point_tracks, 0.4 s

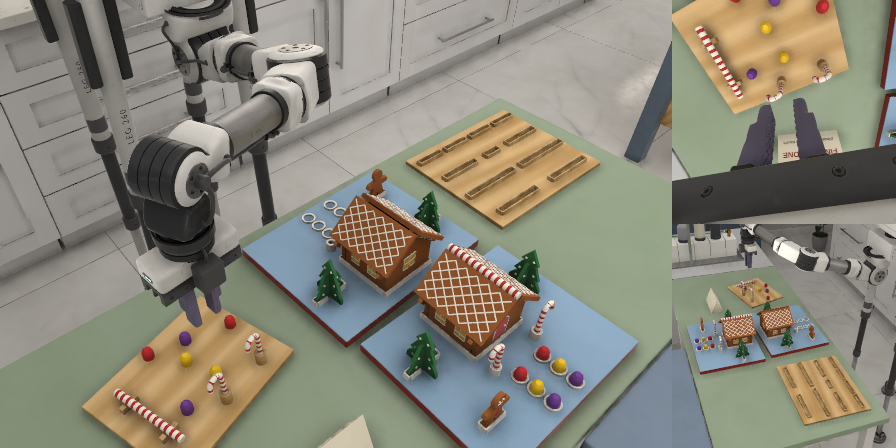R -170 110 748, 0 73 68, 69 -50 53, 20. Base. Camera 781, 0 -73 -68
0: (186.3, 242.4, 0.666)
1: (189.9, 317.5, 0.738)
2: (215.0, 299.7, 0.759)
base: (0.000, 0.000, 0.000)

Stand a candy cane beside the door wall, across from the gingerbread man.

0: (186.7, 242.2, 0.666)
1: (190.2, 317.3, 0.738)
2: (215.3, 299.5, 0.759)
base: (0.002, -0.018, -0.001)
